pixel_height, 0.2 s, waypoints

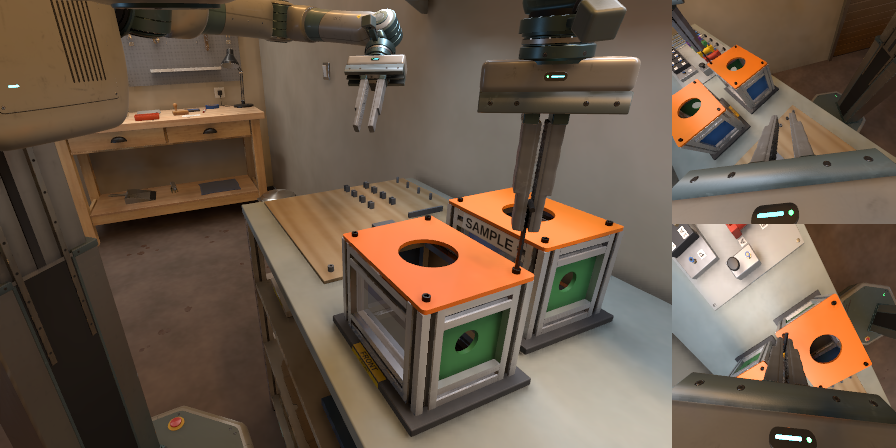R 210 178 400, 1 100 0, -94 1 33, 4. L 56 141 824, -23 71 -67, -95 0 32, 20. Base. Camera 422, -1 41 91, 100 3 0

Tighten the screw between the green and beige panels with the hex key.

R523219240500547500496 L364123281 B500500500
